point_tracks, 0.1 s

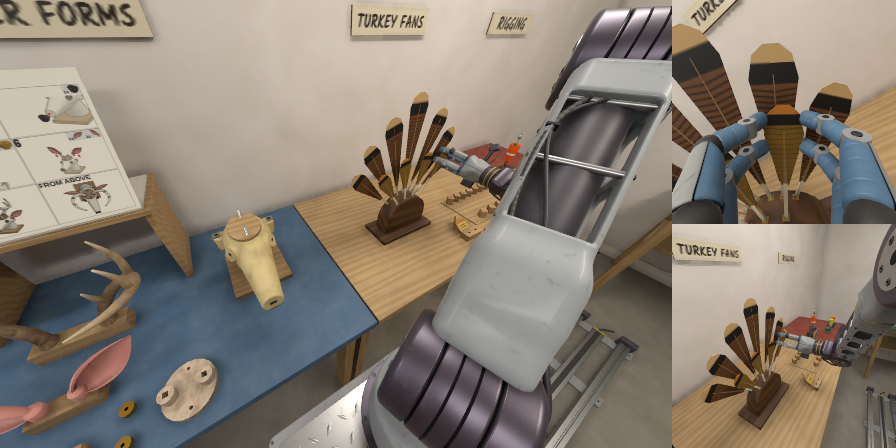R 368 -225 767, -51 -54 67, 73 14 67, 34, tips 18 -25 146, 18 25 146, -18 25 147, -18 -25 146. Base. Camera 590, 0 -76 -65
0: (474.8, 170.7, 0.687)
1: (439.1, 154.4, 0.749)
2: (445.4, 159.8, 0.785)
3: (0.018, -0.025, 0.146)
4: (0.018, 0.025, 0.146)
5: (-0.018, 0.025, 0.147)
6: (-0.018, -0.025, 0.146)
base: (0.000, 0.000, 0.000)

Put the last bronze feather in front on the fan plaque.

0: (474.7, 171.1, 0.688)
1: (439.9, 155.4, 0.754)
2: (444.6, 159.3, 0.781)
3: (0.018, -0.018, 0.144)
4: (0.019, 0.016, 0.143)
5: (-0.017, 0.016, 0.144)
6: (-0.017, -0.016, 0.143)
